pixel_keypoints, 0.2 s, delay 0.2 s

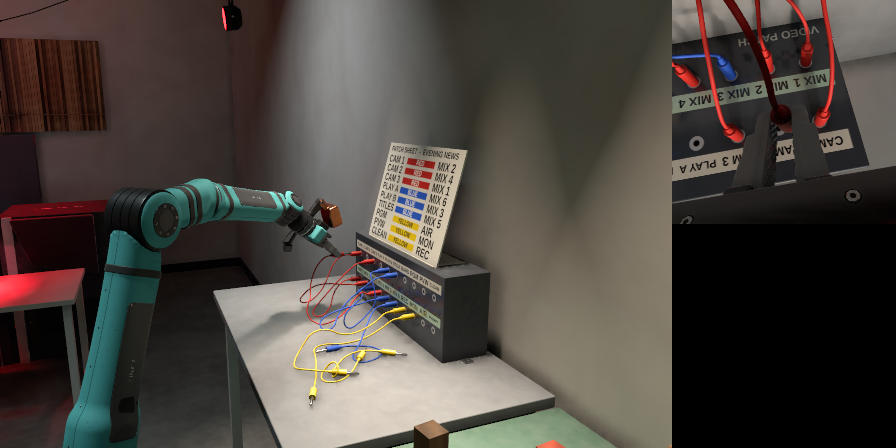R -2 88 1673, 65 60 47, -45 -19 87, 14. Camera 604, -1 -98 -20

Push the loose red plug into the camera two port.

R483513512511549510508546503
